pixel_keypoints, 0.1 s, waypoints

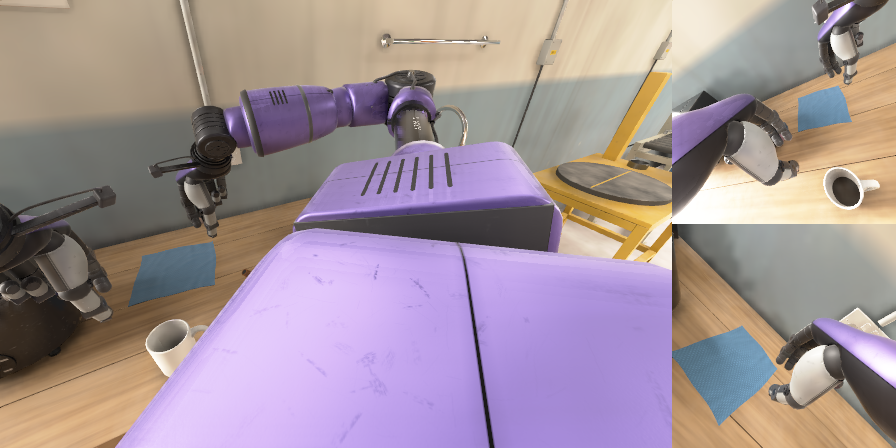R -396 1 845, -2 85 53, -68 -40 61, 52, tips 27 43 218, 41 121 220, 11 121 219, -17 70 115, -37 68 104. L -460 143 531, 5 78 62, 70 41 -58, 52, tips 26 -43 217, 41 -121 220, 11 -121 219, -17 -70 115, -37 -68 104. Camera 1453, 1 -83 -56

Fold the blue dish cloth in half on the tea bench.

R358455500370517497363501501t500500500i500500500m500500500r500500500l501500500 L218541498265624503257594496t500500500i500500500m500500500r500500500l500500500
